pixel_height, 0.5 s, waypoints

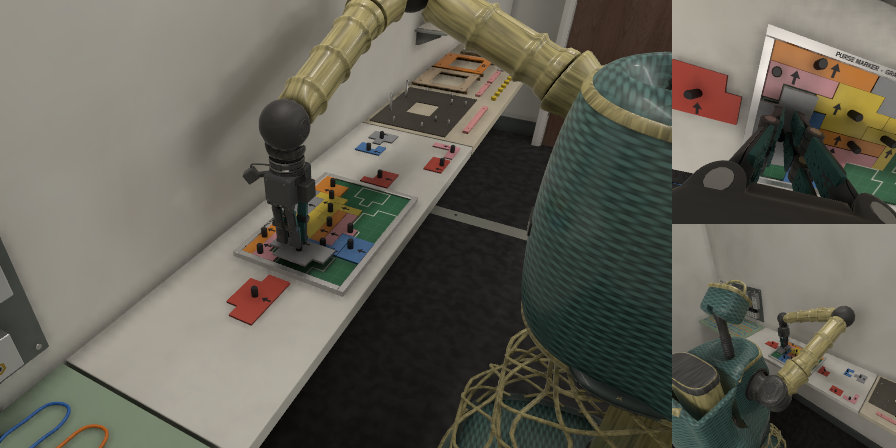R -83 596 826, 1 100 1, 48 -2 88, 12. Camera 657, 0 57 82, 100 -1 0

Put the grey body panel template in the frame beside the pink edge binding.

R291239045501499499495
